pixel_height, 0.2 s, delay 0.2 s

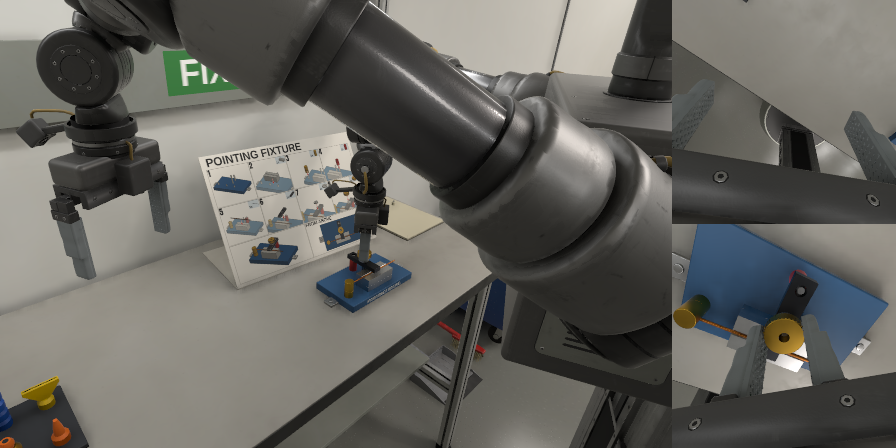R 84 492 831, 0 100 0, 14 0 99, 30. L -247 273 461, 0 100 0, 38 0 93, 110. Base. Camera 575, 2 46 89, 100 -4 0

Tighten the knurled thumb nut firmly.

R364250083500499500511 L126242302 B500500500
